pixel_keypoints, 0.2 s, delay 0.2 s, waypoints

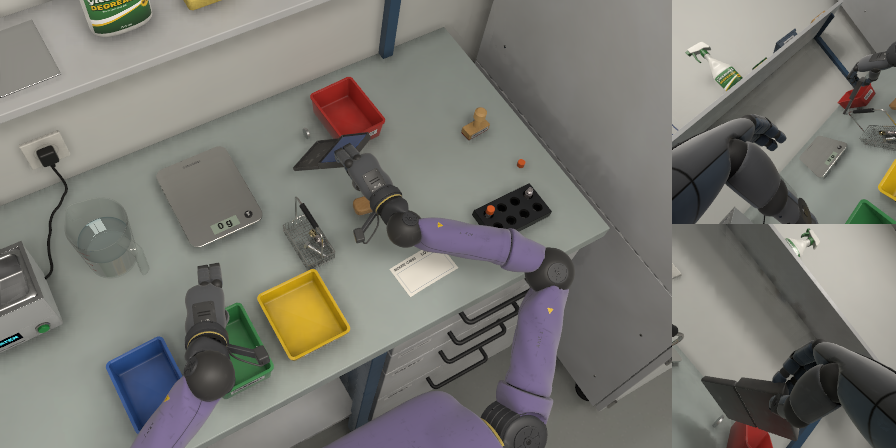R 22 -124 1478, -33 -36 87, -38 -80 -47, 10, tips 17 28 105, 26 54 106, 7 54 106. L -203 127 1226, -13 5 99, 17 99 -3, 83, tips 16 11 104, 26 -92 107, 7 -92 107. Camera 1393, 4 -49 -87

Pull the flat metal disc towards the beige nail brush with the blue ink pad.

R531436501511413499508401502t502524490i500482491m500489495 L376617500384656500374566500t500499501i500500500m500500500
